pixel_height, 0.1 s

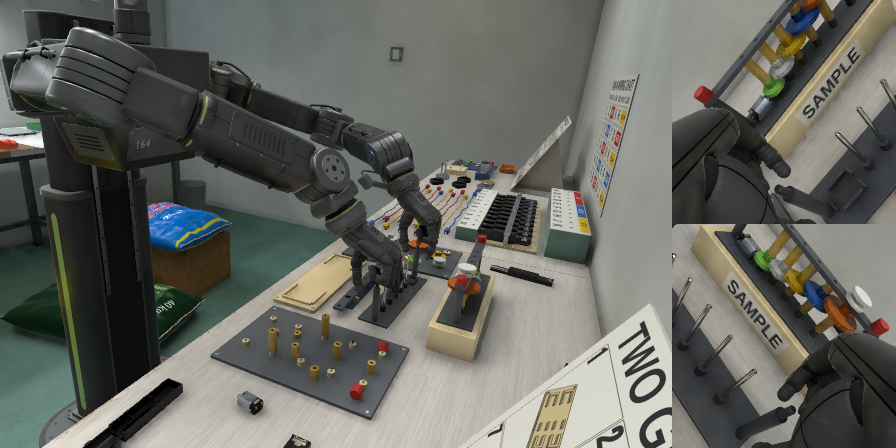R 82 319 618, 0 100 0, 98 0 -18, 22, tips 13 15 104, 13 63 105, 5 36 63, -8 34 56, -18 33 50. L 176 317 786, 0 100 0, -77 0 64, 23, tips 13 -15 104, 13 -63 105, 5 -36 62, -8 -34 56, -18 -33 50. Base. Camera 377, 2 33 95, 100 -6 0

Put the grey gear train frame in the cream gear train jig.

R375289058500500500494t500505500i500496500m500500500r500500500l500500500 L416250061500500500493t500494500i500505500m499500500r500500500l500500500 B500500500
